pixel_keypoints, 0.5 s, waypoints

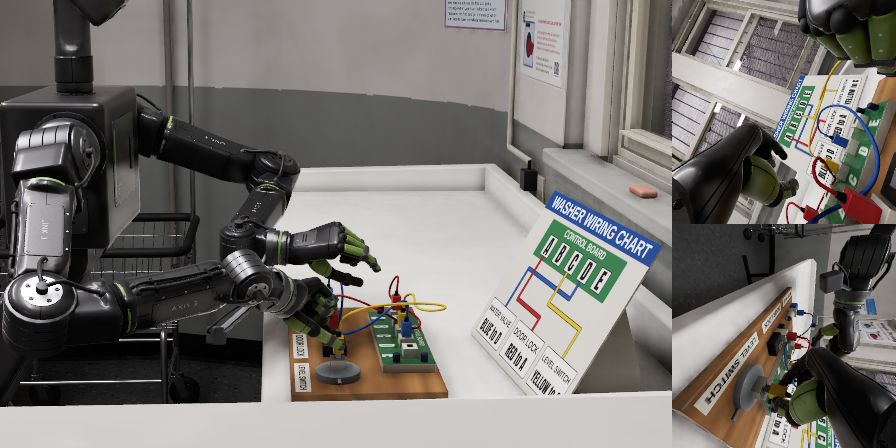R 0 181 1678, 76 61 23, -8 -26 96, 4, tips 16 33 124, 16 59 126, 6 45 63, -10 43 56, -22 42 51. L 50 85 1835, 78 49 39, -62 54 57, 17, tips 15 -24 124, 15 -70 125, 6 -43 74, -10 -40 66, -21 -39 60. Base. Camera 1478, 0 -98 -22

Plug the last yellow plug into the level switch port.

R441610501500681503498674500t504526489i505476489m500500500r501499501l500500500 L473522500522580499534565501t500500500i500500500m500500500r500500500l500500500 B500500500
